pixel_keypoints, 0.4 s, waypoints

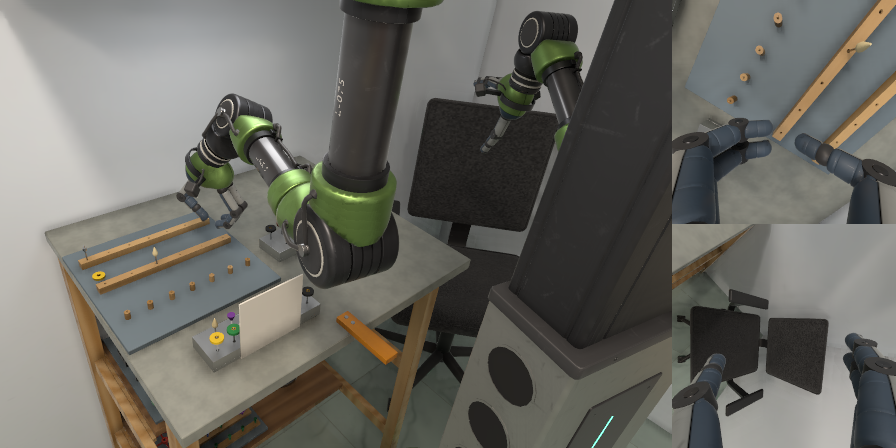R 326 -239 1073, -21 11 97, 0 -99 12, 126, tips 0 -75 146, 12 74 147, -12 74 147. L -240 -3 957, -8 83 55, -95 -22 20, 21, tips 0 19 129, 12 -19 131, -12 -19 131. Base. Camera 629, 9 -83 -55

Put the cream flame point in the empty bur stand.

R678306500648385500645289500t500500500i500500500m500500500 L313437437313518441329524442t500500500i500500500m500500500 B500500500
